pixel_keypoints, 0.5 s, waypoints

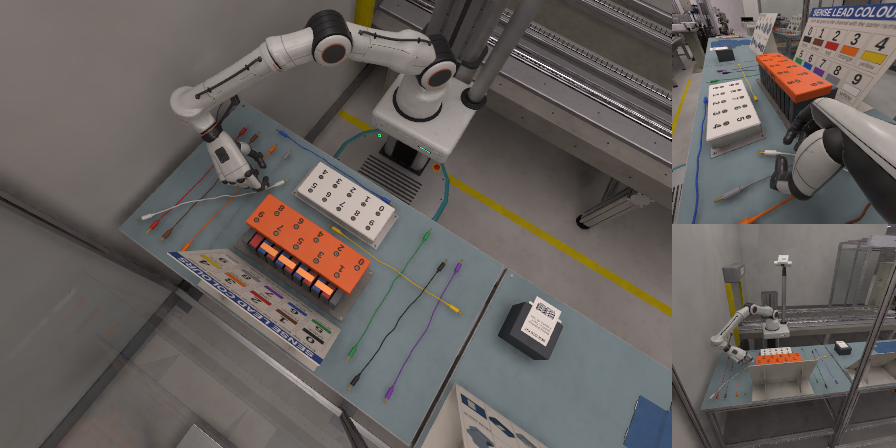R -220 -158 1176, 49 17 85, 23 92 -32, 13, tips 24 42 155, 25 91 157, 9 62 105, -14 57 93, -30 56 84. Base. Camera 1113, 5 -35 -94

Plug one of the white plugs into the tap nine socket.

R417419523441431520443441523t500500500i500500500m500500500r500500500l500500500 B500500500
